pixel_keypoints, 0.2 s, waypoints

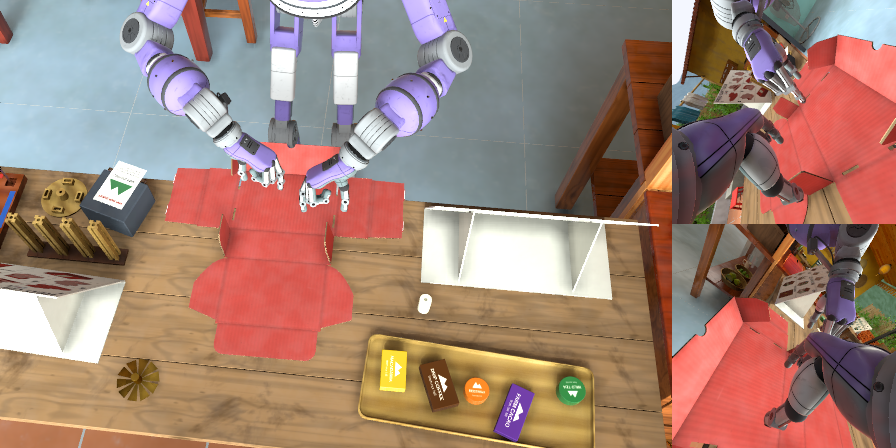R -168 -99 1502, 0 63 78, 95 24 -20, 50, tips 15 2 124, 15 90 126, 6 44 74, -10 40 66. L -26 -39 1439, -1 80 61, 100 -2 4, 48, tips 15 -3 125, 15 -90 125, 6 -43 74, -10 -40 66. Base. Camera 2142, -2 -48 -88

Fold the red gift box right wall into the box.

R431392513421442513449453512t500500500i500500500m500500500r500500500 L490411506504486497475485499t500500500i500500500m500500500r500500501 B500500500
